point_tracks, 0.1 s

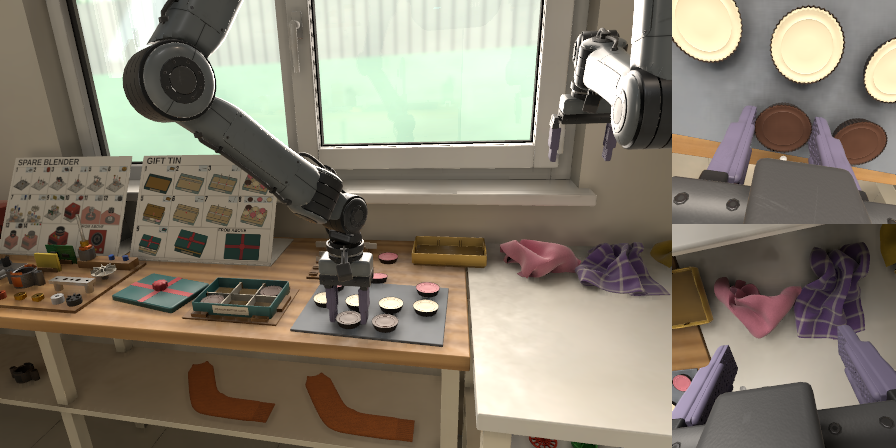R 514 -148 978, 10 87 48, 97 2 -23, 94. L 25 176 898, 6 94 33, 97 2 -23, 50. Base. Camera 488, -6 -94 -33
0: (587.7, 96.1, 0.920)
1: (549.3, 153.5, 0.991)
2: (608.4, 152.5, 0.964)
10: (344.8, 256.6, 0.859)
11: (365.7, 314.7, 0.890)
12: (330.5, 312.3, 0.906)
base: (0.000, 0.000, 0.000)

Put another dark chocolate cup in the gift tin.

0: (587.7, 96.1, 0.920)
1: (549.4, 153.5, 0.991)
2: (608.5, 152.5, 0.964)
10: (343.9, 250.4, 0.856)
11: (364.1, 308.8, 0.888)
12: (330.3, 306.6, 0.903)
